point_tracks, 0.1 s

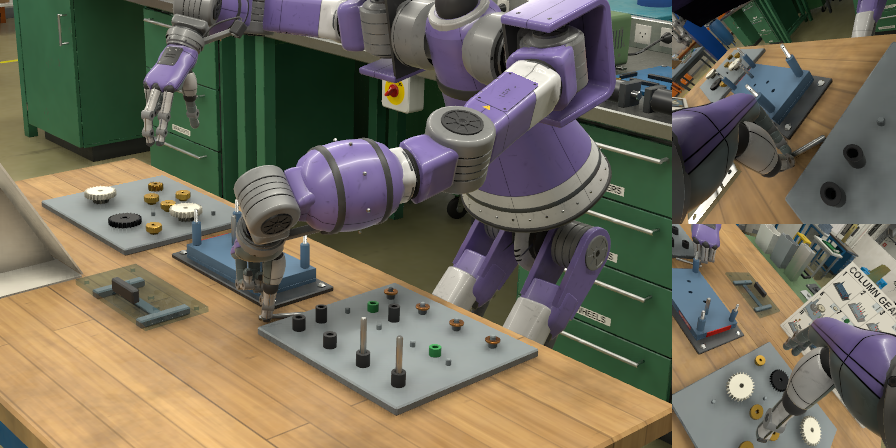R -269 -158 1874, -1 94 35, -43 31 -85, 96, tips 15 -12 123, 24 105 124, 6 106 125, -10 40 66. L -97 119 1552, -2 94 34, 23 34 -91, 0, tips 15 -39 124, 17 -54 125, 7 -44 67, -10 -41 59. Base. Camera 662, 1 -94 -34
0: (171.6, 57.9, 1.833)
1: (193.2, 120.9, 1.924)
2: (154.6, 137.2, 1.825)
3: (0.015, -0.012, 0.123)
4: (0.024, 0.105, 0.124)
5: (0.006, 0.106, 0.125)
6: (-0.010, 0.040, 0.066)
10: (264.1, 227.4, 1.511)
11: (265.9, 311.5, 1.543)
12: (263.4, 305.6, 1.561)
13: (0.015, -0.039, 0.124)
14: (0.017, -0.054, 0.125)
15: (0.007, -0.044, 0.067)
16: (-0.010, -0.041, 0.059)
base: (0.000, 0.000, 0.000)

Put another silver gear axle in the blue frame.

0: (171.4, 58.0, 1.833)
1: (193.0, 120.9, 1.923)
2: (154.5, 137.3, 1.825)
4: (0.023, 0.106, 0.124)
10: (256.5, 228.2, 1.510)
11: (258.8, 312.4, 1.542)
12: (255.7, 306.5, 1.560)
13: (0.015, -0.044, 0.123)
14: (0.017, -0.050, 0.124)
